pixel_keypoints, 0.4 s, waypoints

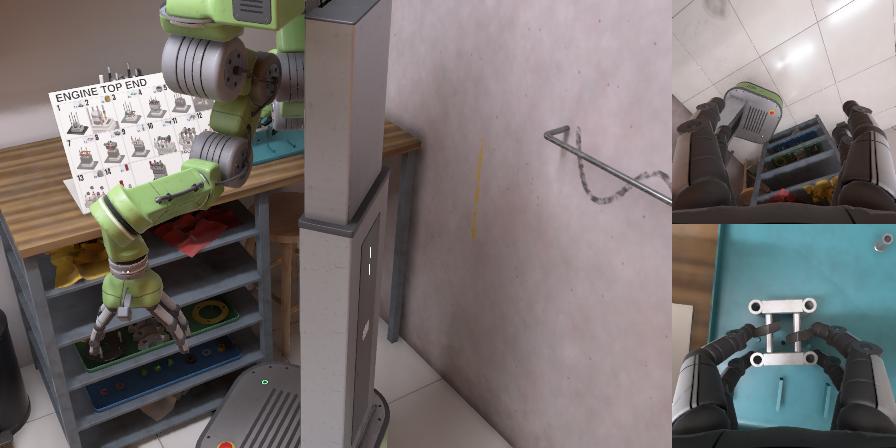R -225 -273 2160, -30 58 76, 77 -33 55, 60, tips 18 -39 146, 18 38 147, -18 40 147, -18 -41 146. L -333 198 1262, -3 84 54, -100 1 -6, 126, tips 18 74 147, 18 -74 147, -18 -74 147, -18 74 147. Base. Camera 1782, 2 -84 -54

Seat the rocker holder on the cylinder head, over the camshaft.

R413270490394326481406314484t500515497i500477495m500474495r500527494 L297588500262672500348670500 B500500500
